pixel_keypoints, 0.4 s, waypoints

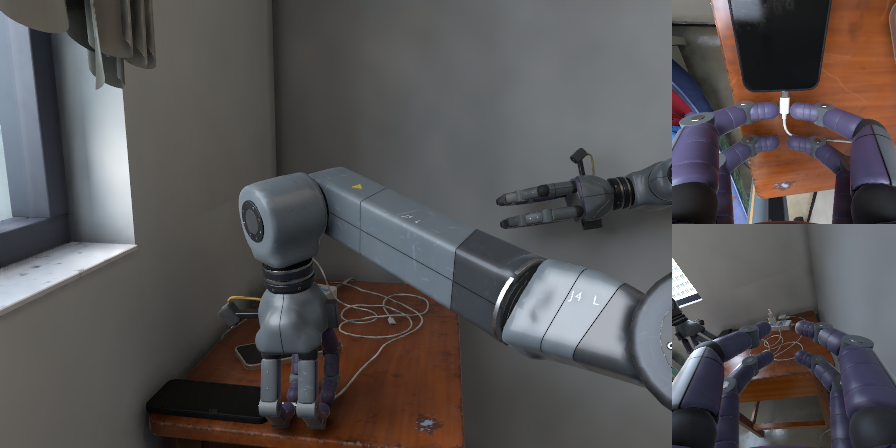R 324 -24 1075, -98 16 12, 13 6 99, 29, tips 22 -25 176, 22 24 176, -22 24 176, -22 -24 176. L -34 238 729, 11 94 31, 21 -33 92, 11, tips 22 15 156, 22 -15 156, -22 -14 156, -22 14 156. Camera 1132, 0 -98 -21

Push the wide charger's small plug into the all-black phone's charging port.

R738463500674477497670481503t500500500i500500500m500500500r500500500 L460654500t500500499i500500500m500500500r500500500
